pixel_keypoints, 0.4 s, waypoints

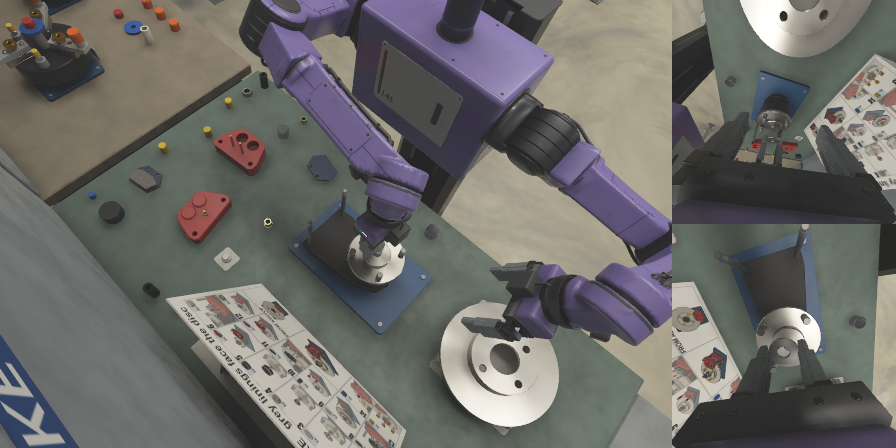R 75 34 780, -6 44 90, 74 -58 33, 39. L 243 120 660, -43 13 89, -58 72 -38, 94. Base. Camera 888, 5 -44 -90

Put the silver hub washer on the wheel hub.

R552491521533544520550521516 L716613500 B500500500
